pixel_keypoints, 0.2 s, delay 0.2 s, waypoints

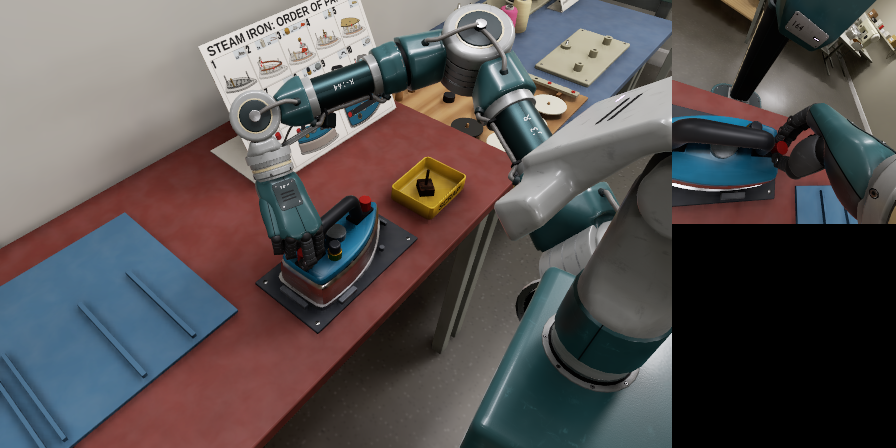R -50 45 787, 0 68 73, 47 64 -60, 13, tips 16 31 124, 23 58 125, 7 59 126, -10 40 59, -21 40 53. Base. Camera 707, 0 -69 -72

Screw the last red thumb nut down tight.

R463459500466534496467549504t500509497i499495498m499493497r499501497l500501499 B500500500
